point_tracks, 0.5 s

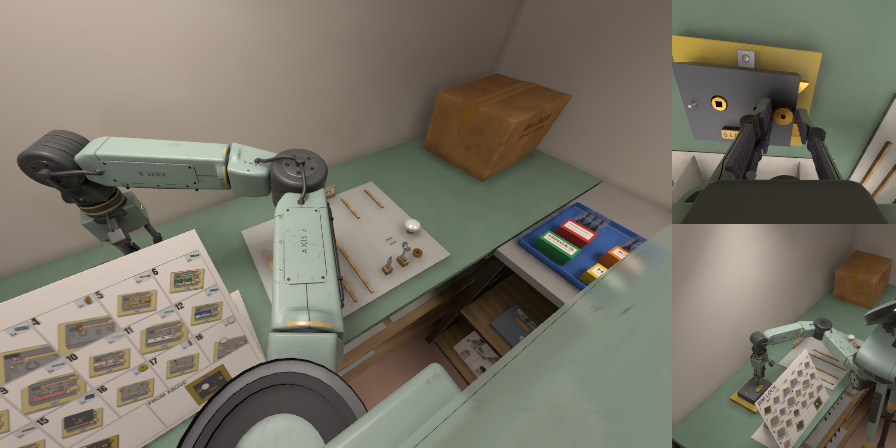R -424 65 557, -1 67 74, 81 -43 40, 32. Base. Head -30 48. Camera 540, 0 -67 -74
0: (116.0, 215.0, 0.468)
1: (137.9, 256.7, 0.547)
2: (162.9, 245.9, 0.568)
base: (0.000, 0.000, 0.000)
head: (-0.524, 0.836)

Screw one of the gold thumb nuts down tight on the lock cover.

0: (116.1, 214.8, 0.468)
1: (142.8, 260.6, 0.540)
2: (158.1, 242.4, 0.574)
